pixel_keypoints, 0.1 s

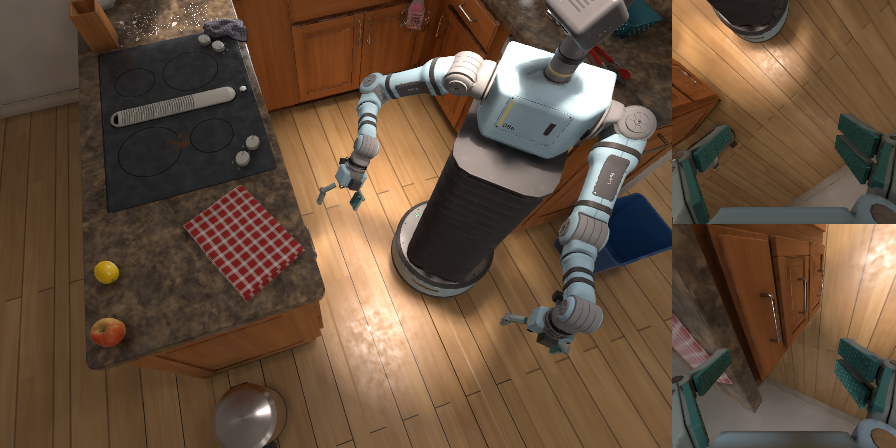R 0 -63 1220, -39 72 57, 86 6 51, 120. L 499 287 956, 0 44 90, 89 40 -20, 120. Camera 1970, 0 -44 -90

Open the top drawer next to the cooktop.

R524437527488474505521482525 L713649500
